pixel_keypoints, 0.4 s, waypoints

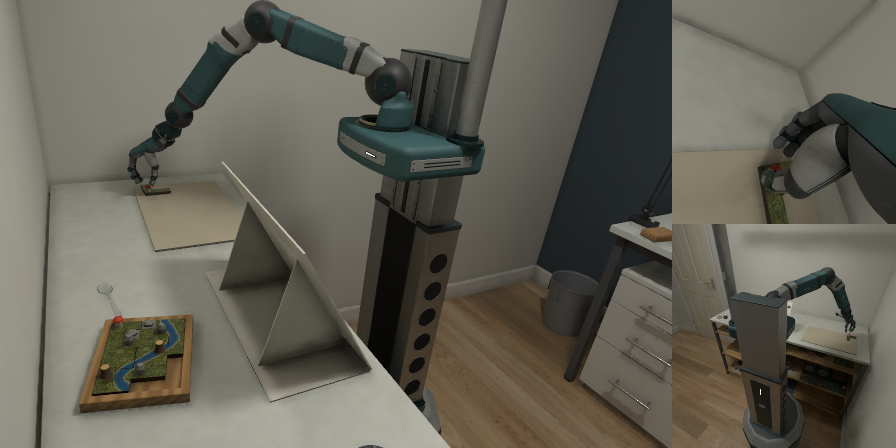R -569 -131 1411, -9 91 41, -97 -17 17, 29, tips 15 25 124, 21 69 126, 4 69 125. Base. Camera 584, 10 -90 -42

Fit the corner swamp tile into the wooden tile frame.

R308376515320437513303432515t500500500i500500500m500501500 B500500500
